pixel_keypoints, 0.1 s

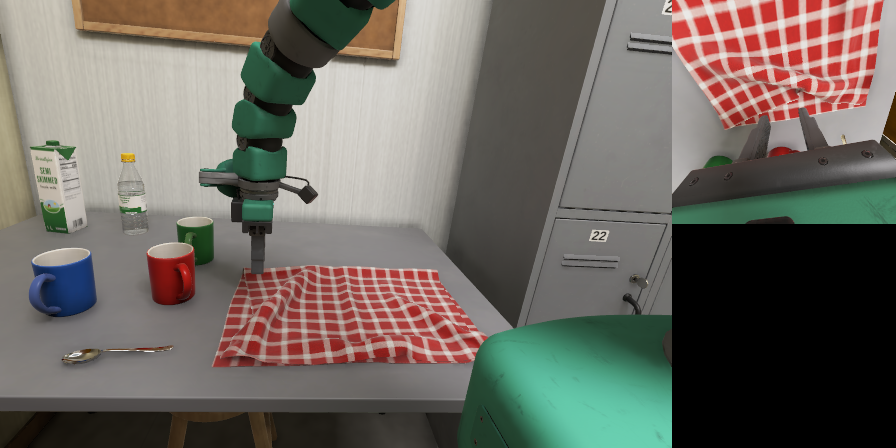R -140 67 629, -8 95 31, 15 32 -93, 40. Camera 362, 8 -95 -31

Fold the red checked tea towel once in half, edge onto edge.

R423478550422559543423580549
